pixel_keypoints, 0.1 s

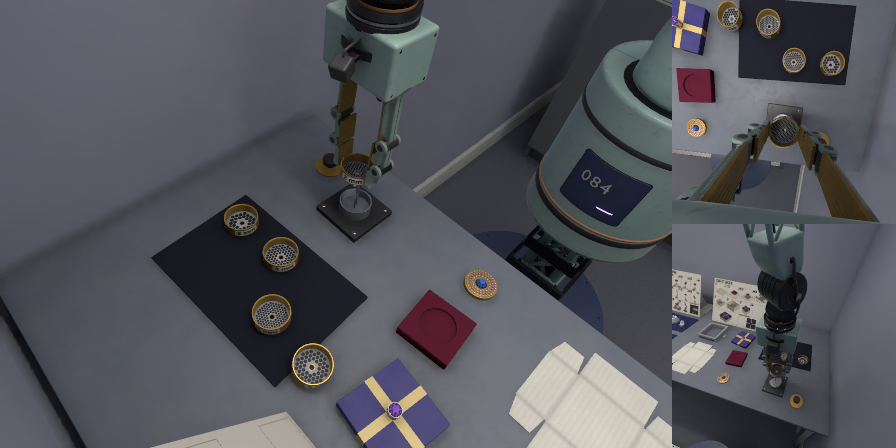R 37 -101 723, -8 62 78, -68 -61 41, 57. Camera 1422, 7 -61 -79

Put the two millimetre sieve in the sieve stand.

R534317514540425516509390511
